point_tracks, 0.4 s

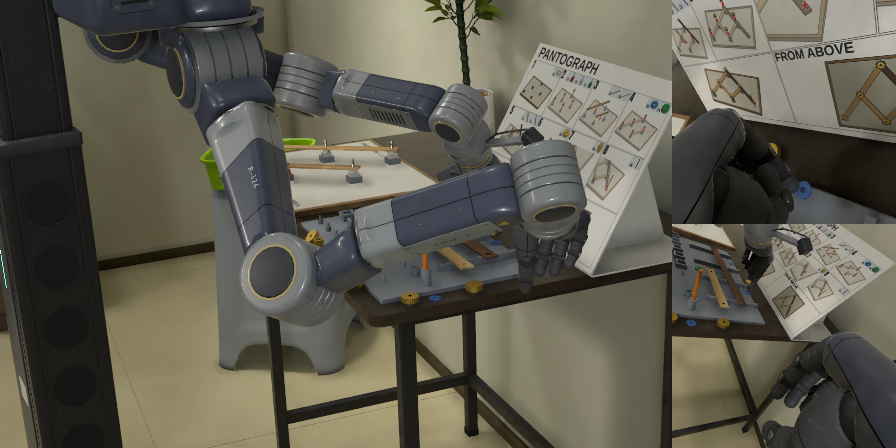R 228 58 1322, -2 80 60, 32 -56 76, 20, tips 15 30 124, 21 64 126, 4 64 125, -12 65 122, -28 67 109. L 249 4 1755, 6 94 33, -42 32 -85, 0, tips 21 -44 80, 17 -48 124, 6 -43 74, -10 -40 66, -22 -39 60. Base. Camera 629, -6 -94 -33
0: (541.4, 188.5, 1.250)
1: (524.8, 282.0, 1.307)
2: (531.2, 262.2, 1.337)
3: (0.015, 0.030, 0.124)
4: (0.021, 0.064, 0.126)
5: (0.004, 0.064, 0.125)
6: (-0.012, 0.065, 0.122)
7: (-0.028, 0.067, 0.109)
10: (492.5, 151.5, 1.715)
11: (491.8, 227.4, 1.746)
12: (495.7, 223.2, 1.763)
13: (0.021, -0.044, 0.080)
14: (0.017, -0.048, 0.124)
15: (0.006, -0.043, 0.074)
16: (-0.010, -0.040, 0.066)
17: (-0.022, -0.039, 0.060)
base: (0.000, 0.000, 0.000)

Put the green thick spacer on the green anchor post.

0: (541.5, 188.7, 1.250)
1: (524.9, 282.2, 1.307)
2: (531.3, 262.3, 1.337)
3: (0.015, 0.029, 0.124)
4: (0.021, 0.064, 0.125)
5: (0.004, 0.065, 0.125)
10: (492.5, 158.4, 1.720)
11: (491.8, 234.0, 1.751)
12: (495.7, 229.8, 1.768)
13: (0.021, -0.045, 0.080)
15: (0.006, -0.044, 0.075)
16: (-0.010, -0.040, 0.067)
17: (-0.022, -0.038, 0.061)
